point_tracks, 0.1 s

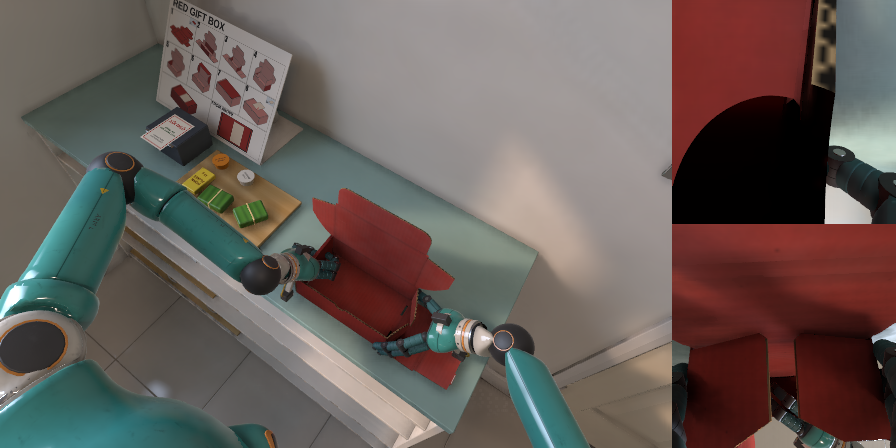R 132 202 836, -69 -1 72, -54 67 -51, 126, tips 0 -77 145, 12 73 147, -12 76 145. L -27 76 918, 46 -6 89, -81 -44 39, 7, tips 0 13 130, 12 -10 129, -12 -12 130. Base. Camera 1645, 7 -56 -82
0: (448.8, 330.4, 0.749)
1: (412.7, 292.3, 0.873)
2: (381.0, 347.6, 0.799)
3: (0.000, -0.077, 0.145)
4: (0.012, 0.073, 0.147)
5: (-0.012, 0.076, 0.145)
10: (294.9, 264.0, 0.812)
11: (318.7, 253.1, 0.923)
12: (328.0, 258.6, 0.913)
13: (0.000, 0.013, 0.130)
14: (0.012, -0.010, 0.129)
15: (-0.012, -0.012, 0.130)
base: (0.000, 0.000, 0.000)

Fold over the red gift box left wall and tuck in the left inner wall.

0: (448.1, 329.7, 0.751)
1: (411.6, 292.8, 0.873)
2: (381.2, 345.4, 0.802)
3: (0.000, -0.071, 0.147)
4: (0.012, 0.065, 0.150)
5: (-0.012, 0.073, 0.147)
10: (295.4, 268.8, 0.827)
11: (319.6, 255.7, 0.937)
12: (327.7, 260.6, 0.928)
13: (0.000, 0.011, 0.129)
15: (-0.012, -0.011, 0.130)
base: (0.000, 0.000, -0.001)
